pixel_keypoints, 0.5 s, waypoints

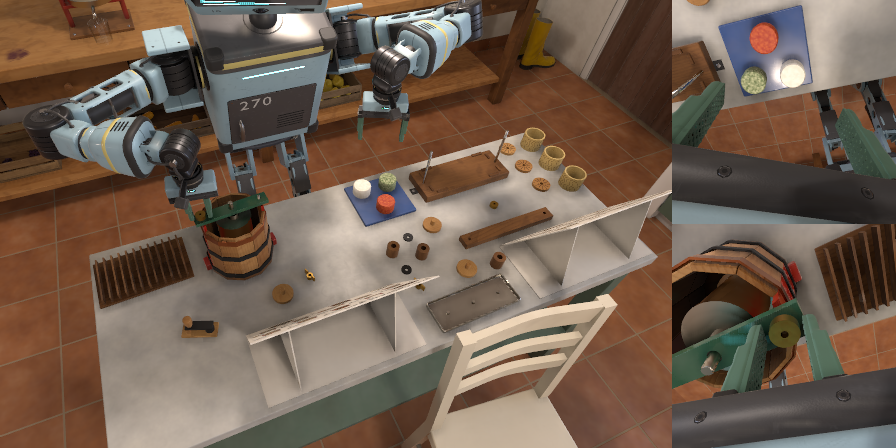R -338 -26 1135, -3 63 78, -97 18 -18, 33. L 120 -238 1223, -3 63 78, -100 -6 1, 100. Base. Camera 1094, 3 -63 -78

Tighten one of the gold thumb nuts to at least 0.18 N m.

R354433499368483496359484503 L549310500
